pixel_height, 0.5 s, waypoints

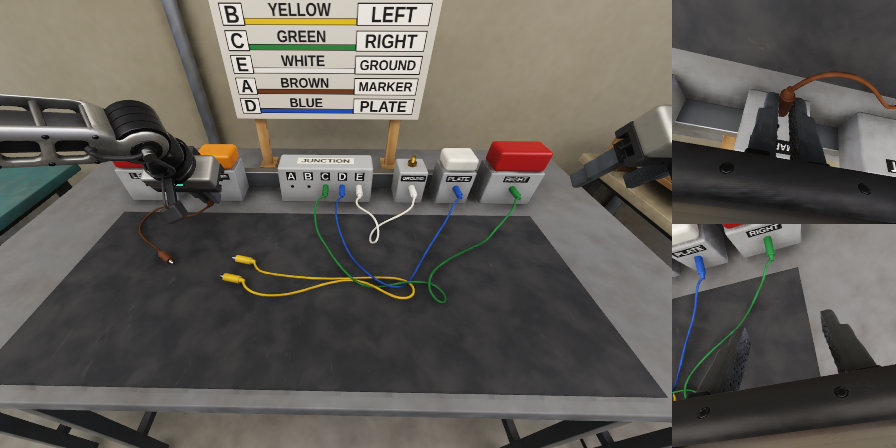R 384 215 326, 1 86 50, 100 0 -3, 66. L -253 334 440, 1 87 50, -100 0 2, 12. Base. Head 0 43. Camera 387, 0 68 73, 100 0 0

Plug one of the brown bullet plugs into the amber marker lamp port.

R608177172 L212193052500500500488 B500500500
